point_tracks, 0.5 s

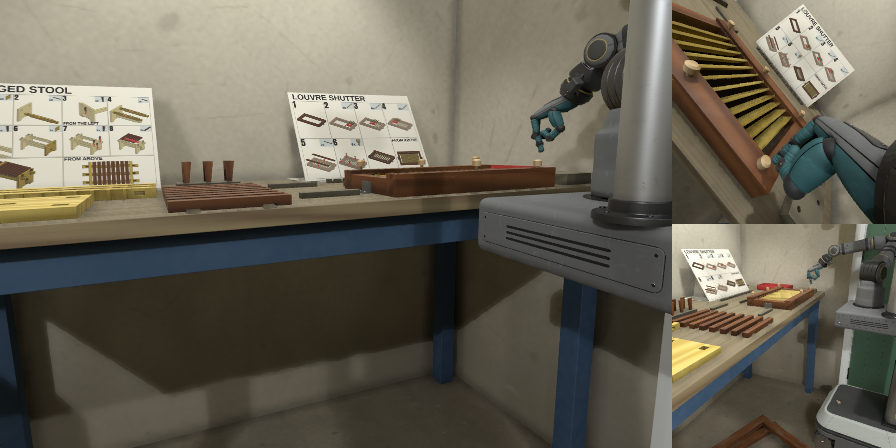R 457 -169 978, -1 97 23, -51 -20 84, 0, tips 18 37 67, 15 40 105, 5 37 62. Base. Camera 893, -2 -99 -17
0: (548.0, 90.1, 0.951)
1: (545.5, 146.9, 0.969)
2: (537.4, 146.4, 0.986)
3: (0.018, 0.037, 0.067)
4: (0.015, 0.040, 0.105)
5: (0.005, 0.037, 0.062)
base: (0.000, 0.000, 0.000)

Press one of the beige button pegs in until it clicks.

0: (550.9, 95.2, 0.945)
1: (542.9, 151.9, 0.975)
2: (535.1, 150.4, 0.991)
5: (0.005, 0.036, 0.063)
base: (0.000, 0.000, 0.001)
